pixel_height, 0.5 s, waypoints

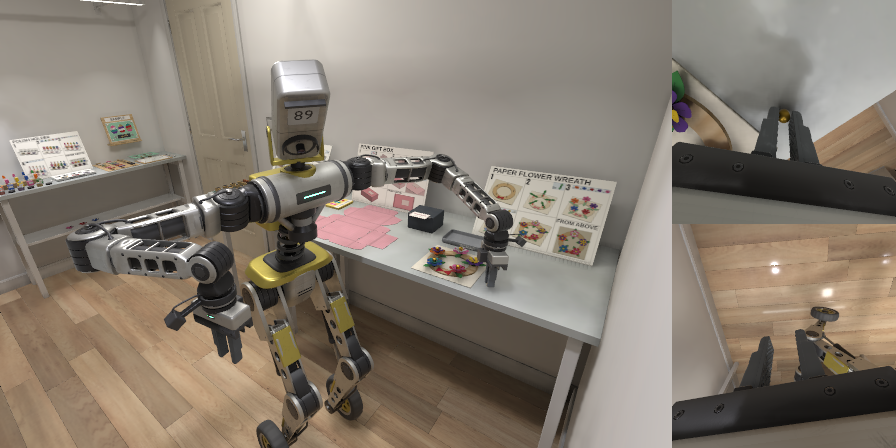R -236 519 554, 0 100 0, -86 0 51, 28. L 462 647 966, 0 100 -1, -7 0 -100, 14. Base. Camera 672, -2 40 91, 100 4 0

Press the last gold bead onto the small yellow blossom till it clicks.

R229352153 L481257069501500501494 B500500500
